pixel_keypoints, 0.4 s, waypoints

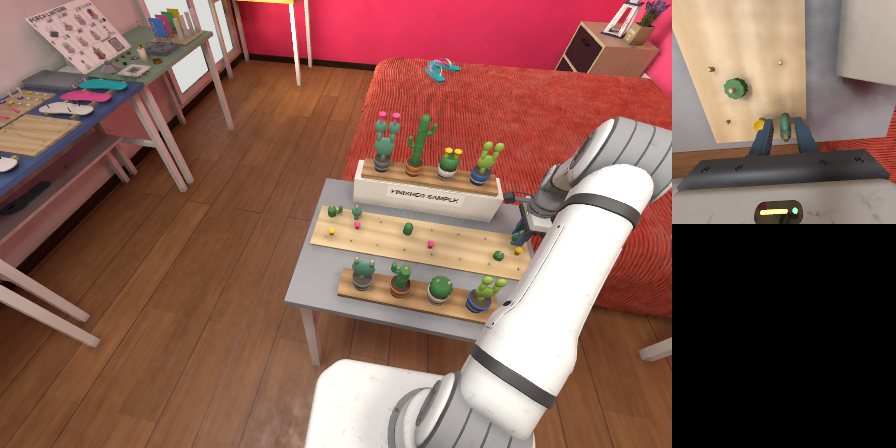R 548 39 887, 0 64 77, 21 -75 62, 30. Base. Camera 752, 0 -64 -77

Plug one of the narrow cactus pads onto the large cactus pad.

R701478502681526505679511499 B500500500
